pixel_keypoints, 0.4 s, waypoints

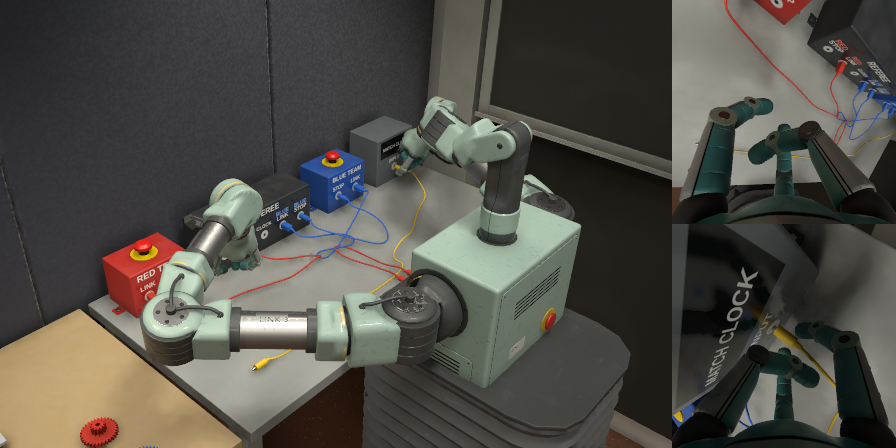R 191 -172 2127, -39 54 75, 62 75 -21, 33, tips 0 28 103, 20 12 146, -19 12 147. L -216 79 1507, -15 48 86, -24 -86 44, 34, tips 0 -29 102, 20 -12 147, -20 -11 146. Base. Camera 1027, 1 -85 -53

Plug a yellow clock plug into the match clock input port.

R586376497562407496572424497t500500500i501500500m499499501 L398514500394536501399574499t500501499i501501499m499500500 B500500500
